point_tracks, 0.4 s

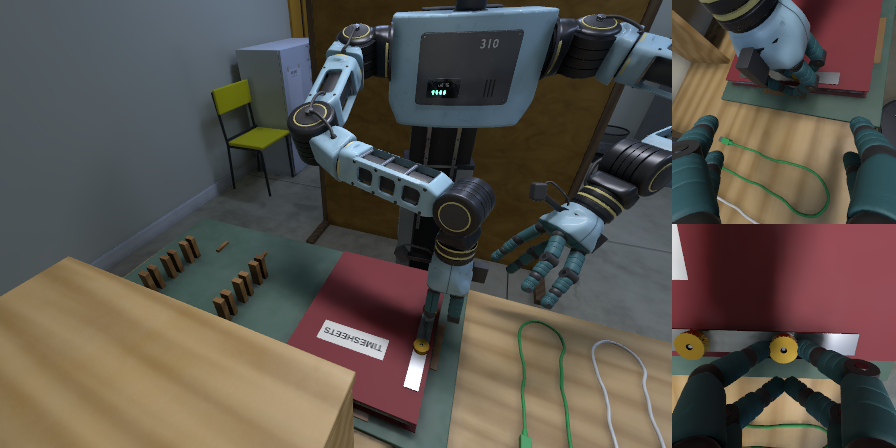R 189 156 575, 5 82 57, 36 -55 75, 19, tips 18 -18 131, 19 17 131, -19 7 127, -19 -6 127. L 300 83 521, -61 75 26, 14 -23 96, 112, tips 18 66 131, 19 -66 131, -19 -67 131, -19 66 131. Base. Camera 519, -5 -82 -57
0: (451.2, 259.5, 0.506)
1: (439.1, 318.2, 0.560)
2: (441.6, 302.0, 0.589)
3: (0.018, -0.018, 0.131)
4: (0.019, 0.017, 0.131)
5: (-0.019, 0.007, 0.127)
6: (-0.019, -0.006, 0.127)
10: (579.5, 218.4, 0.490)
11: (504.6, 260.1, 0.585)
12: (539.0, 291.3, 0.458)
13: (0.018, 0.066, 0.131)
14: (0.019, -0.066, 0.131)
15: (-0.019, -0.067, 0.131)
16: (-0.019, 0.066, 0.131)
base: (0.000, 0.000, 0.000)

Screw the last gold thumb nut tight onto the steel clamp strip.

0: (442.8, 264.8, 0.497)
1: (426.1, 316.1, 0.565)
2: (439.2, 314.4, 0.567)
3: (0.018, -0.011, 0.129)
4: (0.019, 0.006, 0.127)
5: (-0.019, 0.007, 0.128)
6: (-0.019, -0.005, 0.128)
10: (578.9, 218.1, 0.490)
11: (504.3, 260.0, 0.585)
12: (538.5, 291.0, 0.458)
